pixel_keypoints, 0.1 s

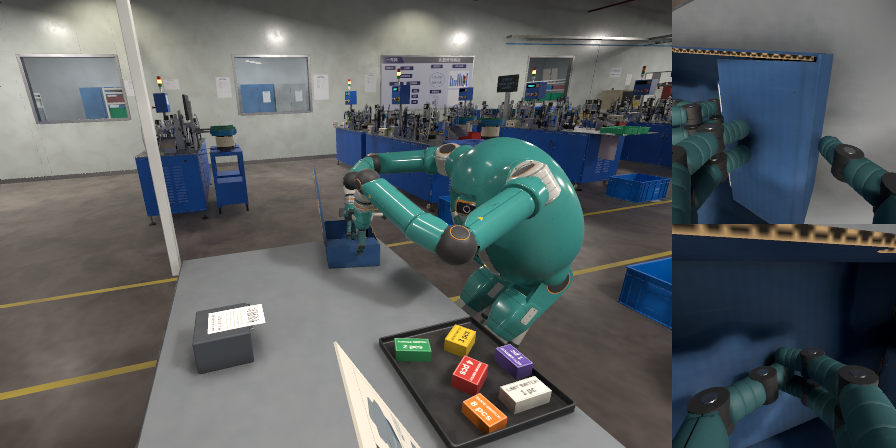R 53 77 1253, -4 100 -8, 7 -8 -99, 0, tips 0 -1 142, 12 1 143, -12 2 145. L 70 62 1118, -7 76 64, 5 65 -76, 54, tips 0 36 146, 12 -35 146, -12 -34 147. Base. Camera 1304, -3 -94 -33

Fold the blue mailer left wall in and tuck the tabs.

R515485503514534504514534504t500517489i500486493m500486492 L525483514522540504520522502t500494500i500504500m500504500 B500500500
